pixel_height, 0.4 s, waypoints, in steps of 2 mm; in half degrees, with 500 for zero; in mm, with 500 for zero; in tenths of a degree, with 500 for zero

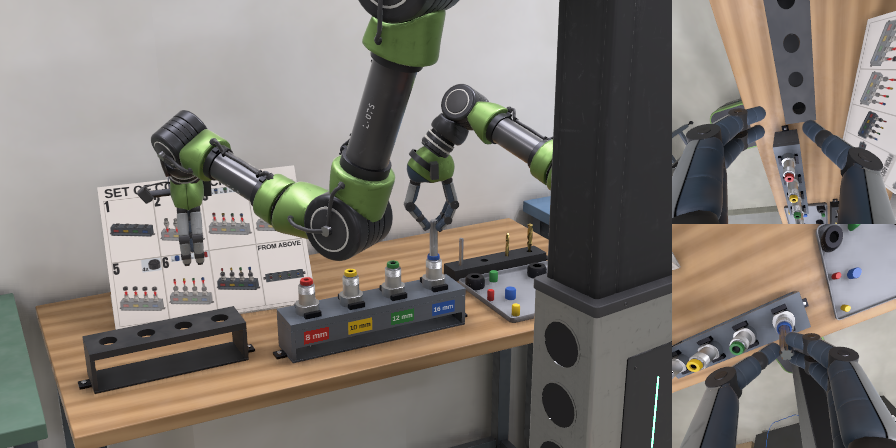R 166 654 1766, 3 100 0, 100 -3 9, 6, tips 0 -12 145, 12 10 146, -12 11 147. L -277 633 1601, 1 100 0, -14 0 99, 41, tips 0 29 145, 12 -28 147, -12 -29 147. Base. Camera 1690, -1 35 94, 100 3 0

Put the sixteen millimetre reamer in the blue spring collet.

R431226513500500500494t500506498i500496498m500495498 L192249528500500500501t500500500i500500500m500499500 B500500500
